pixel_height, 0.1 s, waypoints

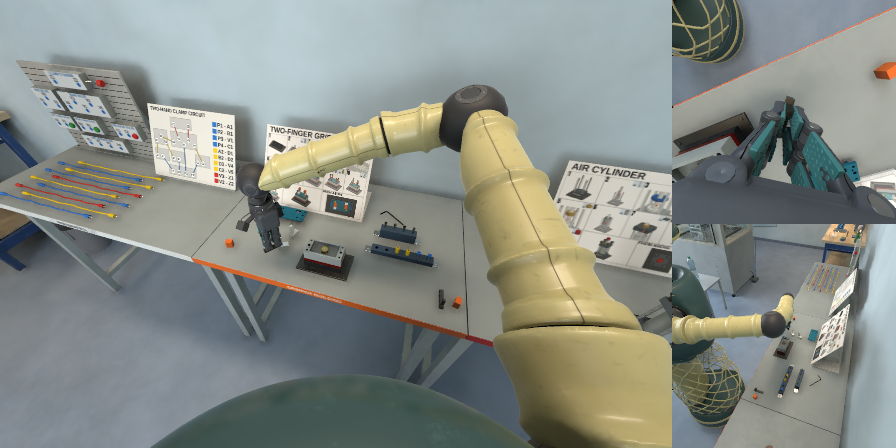R -199 612 531, 0 100 1, -56 -1 83, 9. Base. Head -6 45. Camera 706, 0 71 70, 100 0 0

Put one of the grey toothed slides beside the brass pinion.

R283238113499532499491 B500500500 E502500
